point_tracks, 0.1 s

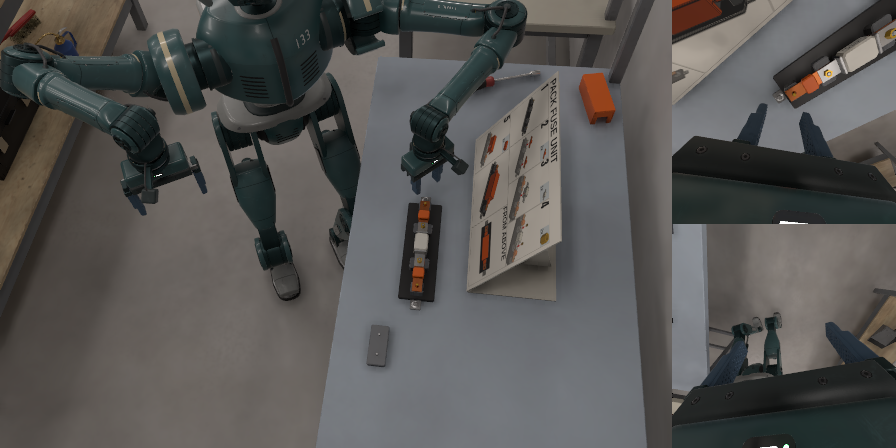R -311 -51 1291, 8 50 86, -93 35 -11, 110. L 205 -95 1543, 8 51 86, -82 52 -23, 46. Base. Camera 1392, -8 -50 -86
0: (151.3, 159.5, 1.188)
1: (203.8, 184.6, 1.299)
2: (138.3, 208.1, 1.284)
10: (427.1, 149.4, 1.440)
11: (413.7, 188.7, 1.535)
12: (436.8, 173.9, 1.551)
base: (0.000, 0.000, 0.000)

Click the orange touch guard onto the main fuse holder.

0: (151.4, 159.3, 1.188)
1: (203.8, 184.5, 1.299)
2: (138.3, 208.0, 1.284)
10: (437.8, 127.7, 1.464)
11: (422.7, 173.8, 1.551)
12: (447.6, 146.8, 1.583)
